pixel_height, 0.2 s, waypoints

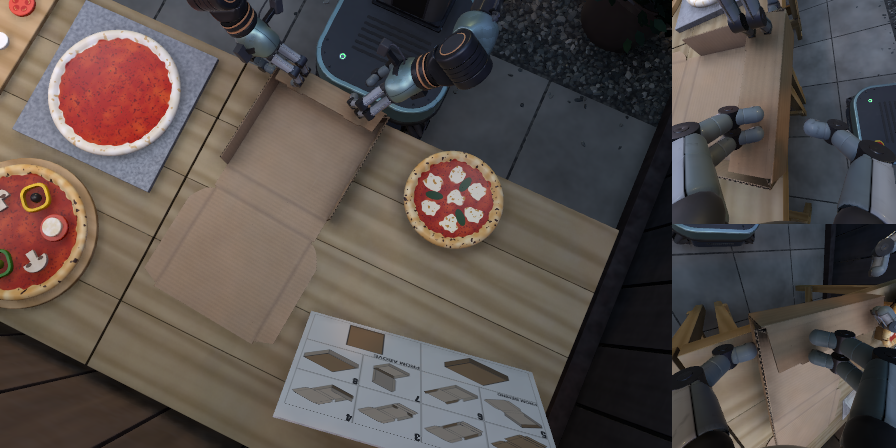R -96 1044 455, 44 86 -26, 74 -51 -43, 51, tips 0 -36 131, 12 33 132, -12 33 132. L 44 1035 418, -67 74 6, 45 34 83, 39, tips 0 28 129, 12 -27 131, -12 -28 131. Base. Camera 1086, 0 99 16, 100 0 0

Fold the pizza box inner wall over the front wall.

R288076041500500500497t500503500i500500500m500500500 L360093047501500500499t500500500i500500500m500500502 B500500500
